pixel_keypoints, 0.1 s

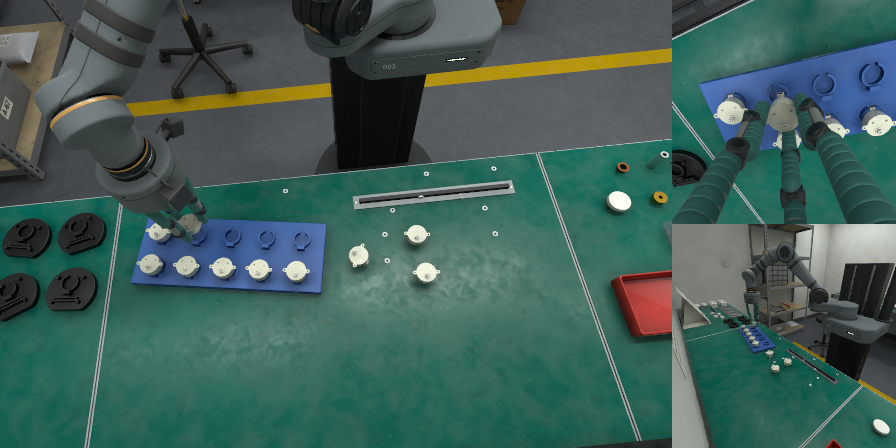R -257 -1 718, 5 41 91, 89 -43 14, 33. Base. Camera 1528, -4 -41 -91

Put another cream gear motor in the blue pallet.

R326456534341513529366496528
